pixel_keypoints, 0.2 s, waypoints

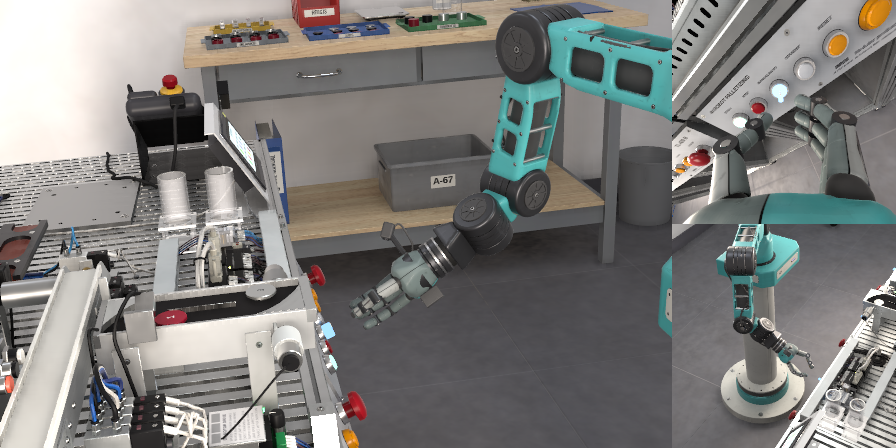R 41 134 1329, -80 59 9, 22 15 96, 23, tips 0 -20 122, 19 18 123, 0 18 123, -19 18 123. Camera 1345, -7 -93 -36

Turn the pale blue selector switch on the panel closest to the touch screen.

R578569499513636501518639498t500501499i500500500m500500500r500500500
